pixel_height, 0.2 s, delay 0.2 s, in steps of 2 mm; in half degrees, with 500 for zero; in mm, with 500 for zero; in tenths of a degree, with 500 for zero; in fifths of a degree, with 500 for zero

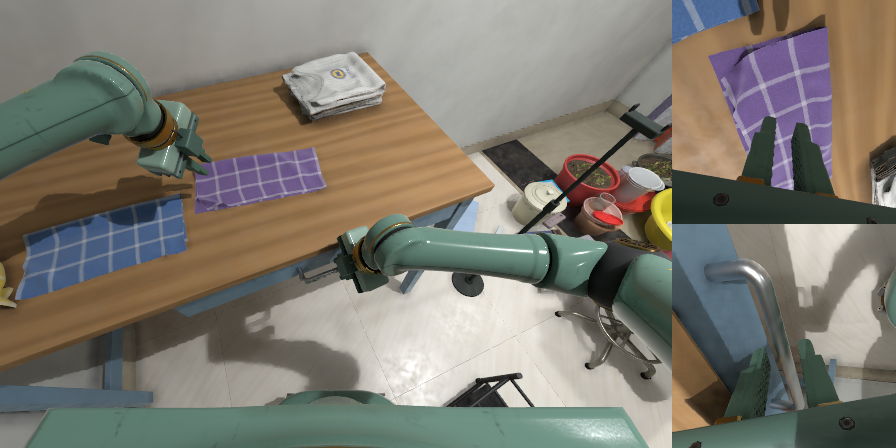R 14 543 240, -35 91 23, 36 36 -86, 27. L -261 384 387, 7 93 37, 17 -38 91, 16. Base. Head 0 57. Camera 1275, 0 84 54, 100 0 0

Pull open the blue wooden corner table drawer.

R341267365500500500500 L201163446
